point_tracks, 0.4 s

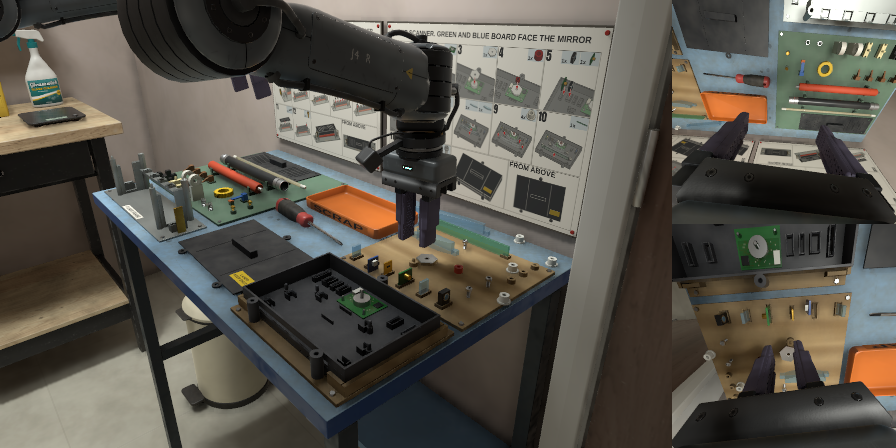R 119 14 743, 4 91 41, -70 -27 66, 28. L -158 -254 935, 20 85 50, -53 -34 78, 94. Base. Camera 385, -3 -91 -41
0: (418.0, 153.9, 0.694)
1: (429.2, 237.1, 0.727)
2: (402.9, 228.0, 0.759)
10: (230.5, 18.6, 0.875)
11: (238.3, 82.6, 0.979)
12: (262.4, 90.2, 0.890)
base: (0.000, 0.000, 0.000)

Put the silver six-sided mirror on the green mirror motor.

0: (430.5, 153.4, 0.719)
1: (440.9, 233.4, 0.754)
2: (413.4, 225.6, 0.782)
10: (230.6, 18.5, 0.875)
11: (238.3, 82.5, 0.979)
12: (262.5, 90.1, 0.890)
